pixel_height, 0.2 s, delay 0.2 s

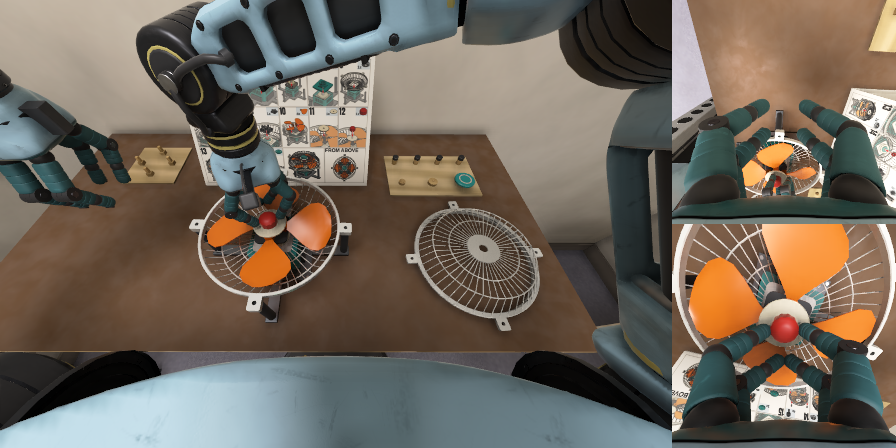R -121 311 231, 0 100 0, -94 0 -33, 27, tips 18 -21 131, 19 22 132, -19 7 127, -19 -7 127. L -346 249 222, 0 100 0, -4 0 100, 30, tips 18 23 131, 19 -23 131, -19 -23 131, -19 23 131. Base. Head 0 57. Camera 444, 0 84 54, 100 0 0

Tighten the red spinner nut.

R256213134500390500514t500493500i500506499m500518503r500481503 L099187195500500500500t500500499i500500500m500500500r500500500 B500500500
